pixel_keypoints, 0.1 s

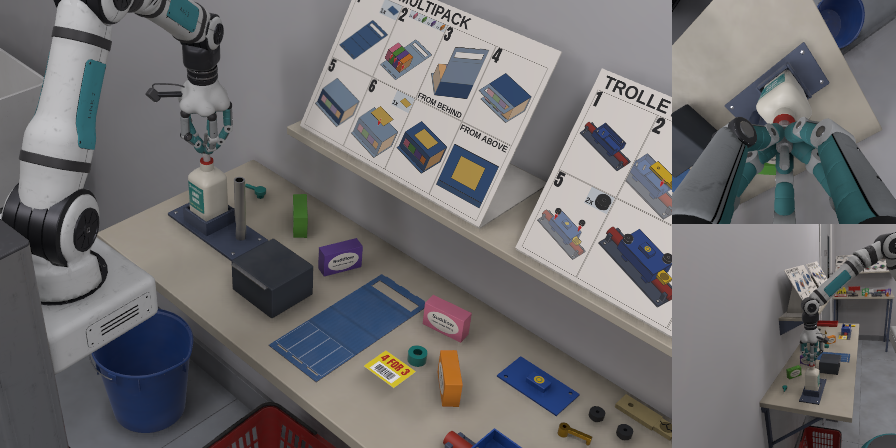R -265 -163 1947, -4 80 59, 72 -39 57, 11, tips 0 -13 146, 13 -3 146, 8 12 146, -8 12 146, -13 -3 146. Base. Camera 1238, 4 -80 -59

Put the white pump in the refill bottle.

R367307502366387504374382500t500506497i490506493m493492495r507491494l510504494
